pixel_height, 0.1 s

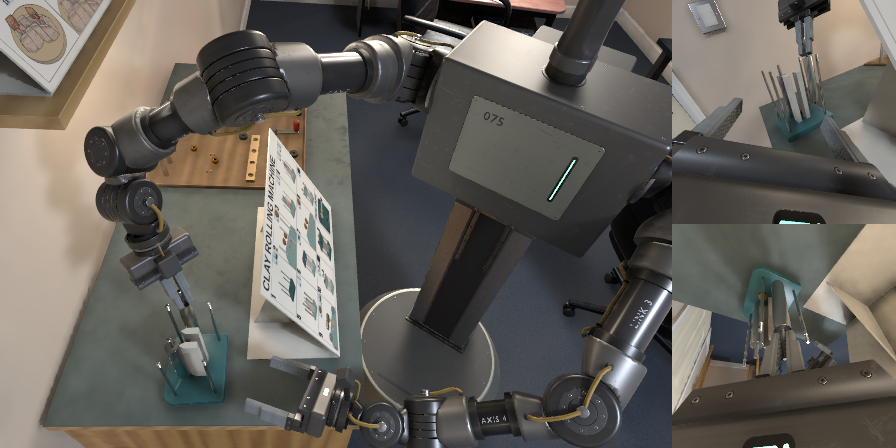R -226 737 422, 28 92 -29, 73 0 69, 7. L -68 799 296, -95 0 30, 26 50 83, 110. Base. Camera 920, 5 77 64, 100 -7 0

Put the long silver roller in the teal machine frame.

R174312181500500500493 L265382121 B500500500
